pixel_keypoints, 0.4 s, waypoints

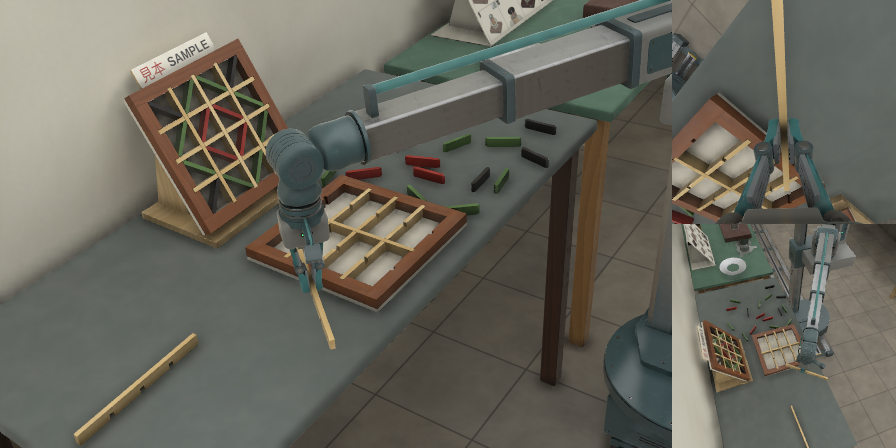R -41 90 1369, 9 82 57, -97 21 -14, 7. Camera 910, -9 -83 -56

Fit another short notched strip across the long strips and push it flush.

R477430580486512579478520575
